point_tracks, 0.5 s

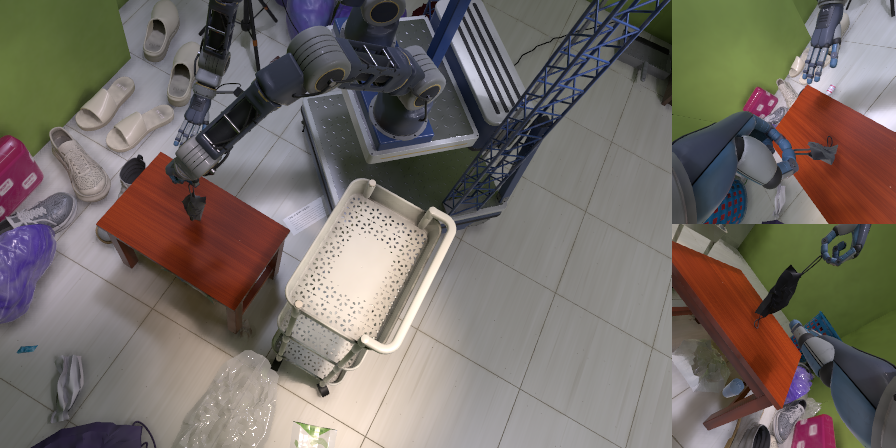R -395 -257 1598, -23 60 77, -29 71 -64, 25, tips 46 87 62, 22 120 81, 4 129 86, -15 122 82. L -359 -100 1368, 5 53 84, 83 45 -34, 0, tips 14 -33 91, 16 -43 92, 6 -38 54, -8 -36 48. Camera 1842, 16 -40 -90
0: (199.3, 101.6, 1.506)
1: (201.0, 128.9, 1.612)
2: (194.0, 138.4, 1.584)
3: (0.046, 0.087, 0.062)
4: (0.022, 0.120, 0.081)
5: (0.004, 0.129, 0.086)
6: (-0.015, 0.122, 0.082)
10: (174.9, 150.8, 1.267)
11: (192.4, 184.0, 1.365)
12: (186.4, 180.5, 1.372)
13: (0.014, -0.033, 0.091)
14: (0.016, -0.043, 0.092)
15: (0.006, -0.038, 0.054)
16: (-0.008, -0.036, 0.048)

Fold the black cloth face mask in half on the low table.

0: (193.4, 101.5, 1.562)
1: (195.1, 128.6, 1.667)
2: (189.0, 137.7, 1.638)
5: (0.003, 0.129, 0.086)
10: (174.6, 150.6, 1.239)
11: (194.5, 180.7, 1.343)
12: (187.0, 179.1, 1.346)
13: (0.015, -0.038, 0.088)
14: (0.017, -0.038, 0.089)
15: (0.006, -0.037, 0.054)
